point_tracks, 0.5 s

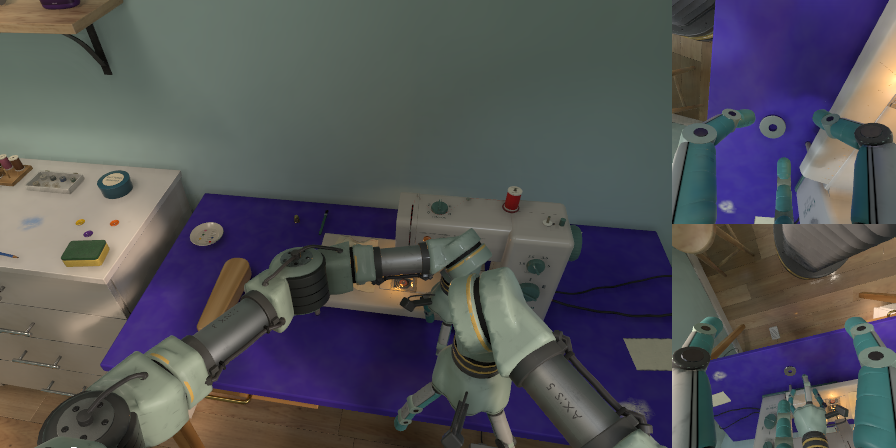R 170 262 647, 5 73 68, -56 -54 63, 142, tips 0 -82 147, 71 41 147, -71 41 147. L 227 221 974, 5 72 70, -61 -53 59, 74, tips 0 45 146, 39 -23 147, -39 -22 146. Camera 1675, -5 -73 -68
0: (472.7, 369.1, 0.566)
1: (506.8, 466.6, 0.596)
2: (420.0, 371.6, 0.698)
3: (0.000, -0.082, 0.147)
4: (0.071, 0.041, 0.147)
5: (-0.071, 0.041, 0.147)
10: (453.2, 295.3, 0.890)
11: (429.1, 316.1, 1.001)
12: (463.3, 346.6, 0.946)
13: (0.000, 0.045, 0.146)
14: (0.039, -0.023, 0.147)
15: (-0.039, -0.022, 0.146)

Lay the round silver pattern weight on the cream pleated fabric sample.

0: (473.4, 369.8, 0.565)
1: (507.3, 467.4, 0.596)
2: (420.5, 372.0, 0.697)
10: (479.8, 304.2, 0.885)
11: (451.3, 326.8, 0.992)
12: (490.9, 354.5, 0.941)
14: (0.039, -0.023, 0.146)
15: (-0.039, -0.023, 0.146)
